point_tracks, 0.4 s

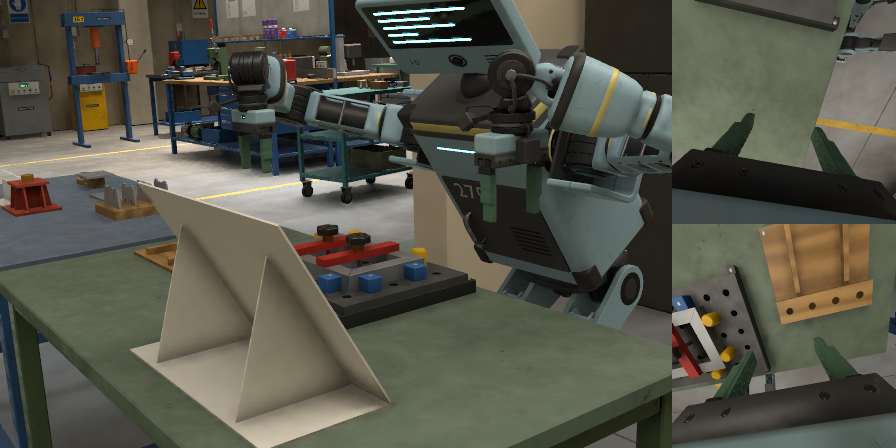R -173 -128 1774, 5 97 22, -57 -15 81, 80. L 272 -23 1265, 5 97 23, 85 -16 50, 79. Base. Camera 465, -5 -97 -22
0: (251.6, 108.7, 1.748)
1: (266.9, 166.5, 1.734)
2: (244.4, 162.1, 1.814)
10: (510.8, 131.2, 1.238)
11: (534.0, 203.7, 1.290)
12: (486.5, 213.4, 1.240)
base: (0.000, 0.000, 0.000)

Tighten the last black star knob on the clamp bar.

done
